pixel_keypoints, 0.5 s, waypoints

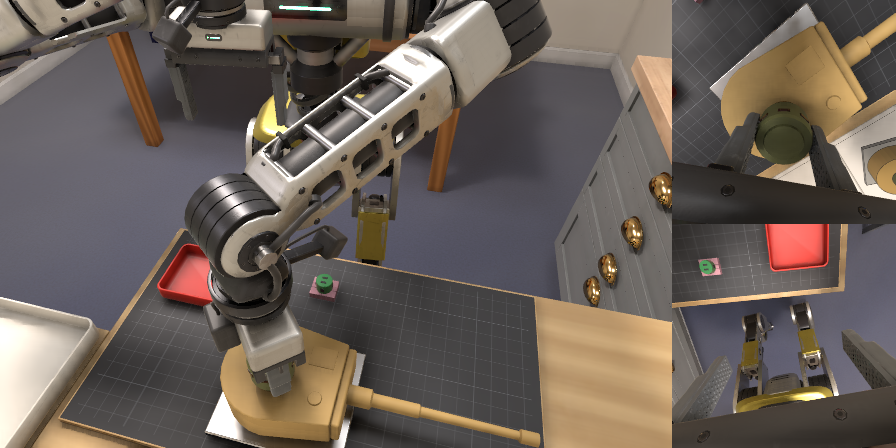R -130 -146 585, 0 70 72, -99 -8 8, 110. L -70 146 483, 1 70 72, 43 65 -63, 48. Base. Camera 555, 0 -70 -72

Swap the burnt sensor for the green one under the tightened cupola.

R382189500 L415581463441722475423652464 B500500500
